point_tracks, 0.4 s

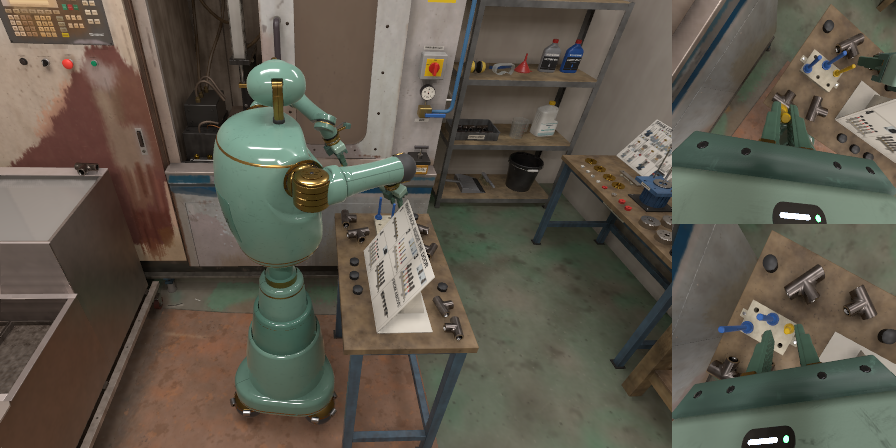R 254 -87 1711, 27 56 78, 69 46 -56, 30. L 31 -257 1720, 35 62 70, 43 56 -71, 11. Base. Camera 1991, 3 -80 -61
0: (391.1, 184.0, 1.617)
1: (391.1, 199.7, 1.725)
2: (400.3, 204.8, 1.697)
10: (332.3, 140.0, 1.635)
11: (344.1, 163.4, 1.709)
12: (340.8, 160.1, 1.730)
base: (0.000, 0.000, 0.000)

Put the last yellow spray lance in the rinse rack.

0: (392.0, 185.0, 1.624)
1: (392.1, 200.4, 1.733)
2: (401.3, 205.5, 1.705)
10: (332.3, 140.0, 1.635)
11: (343.5, 162.9, 1.712)
12: (341.4, 160.7, 1.727)
